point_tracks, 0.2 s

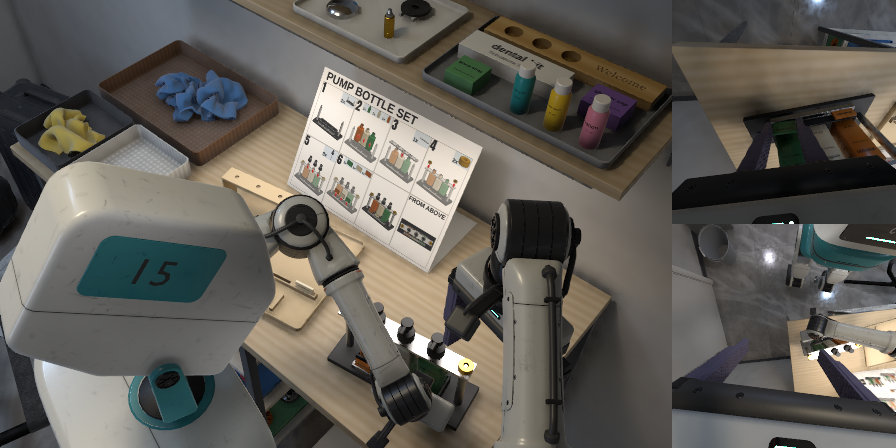R 184 181 850, 1 67 75, -54 -62 57, 128. L 152 316 1290, 19 23 95, -85 -44 28, 43. Base. Camera 1226, -1 -67 -74
0: (506.0, 317.9, 0.761)
1: (532.9, 423.7, 0.808)
2: (450.2, 331.2, 0.892)
10: (413.1, 397.9, 1.176)
11: (403.8, 389.1, 1.299)
12: (434.7, 406.7, 1.282)
base: (0.000, 0.000, 0.000)

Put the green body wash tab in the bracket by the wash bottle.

0: (505.9, 318.0, 0.761)
1: (532.8, 423.7, 0.808)
2: (450.1, 331.2, 0.892)
10: (413.0, 393.0, 1.179)
11: (406.1, 391.4, 1.299)
12: (432.4, 406.4, 1.282)
